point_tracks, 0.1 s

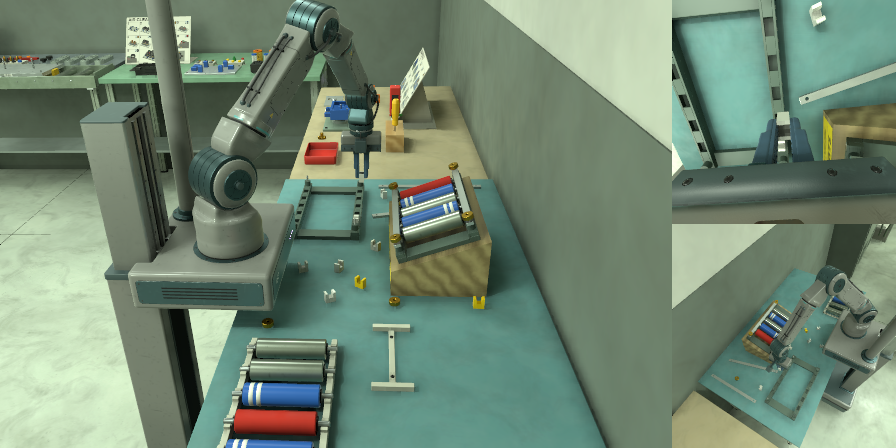R 74 -145 1700, 3 89 45, 100 1 -9, 13. Base. Camera 1637, -3 -89 -46
0: (360.2, 132.1, 1.645)
1: (354.9, 172.3, 1.701)
2: (366.5, 172.3, 1.698)
base: (0.000, 0.000, 0.000)

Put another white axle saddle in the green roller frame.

0: (357.4, 146.8, 1.678)
1: (353.4, 185.6, 1.734)
2: (362.6, 185.7, 1.732)
